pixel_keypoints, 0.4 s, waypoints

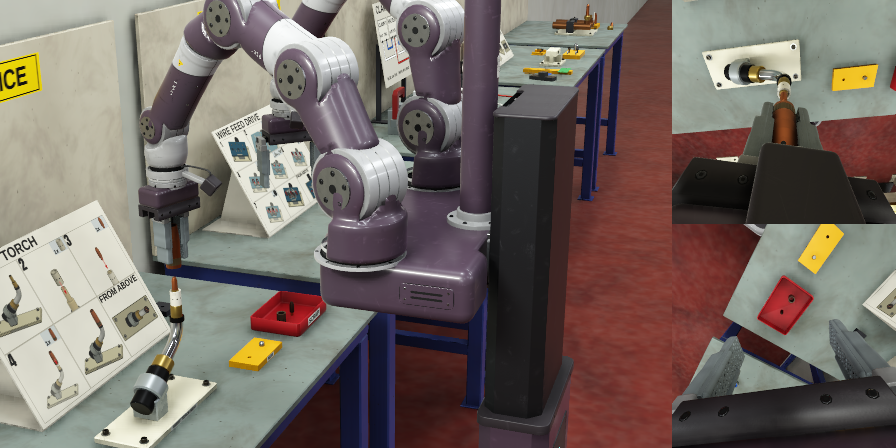R -87 -89 1987, 1 95 32, -92 14 -37, 94. L -277 49 1760, 1 95 32, 62 -25 74, 25. Base. Camera 1668, -1 -95 -32

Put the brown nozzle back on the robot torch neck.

R452338500 L333450502342547497332552508
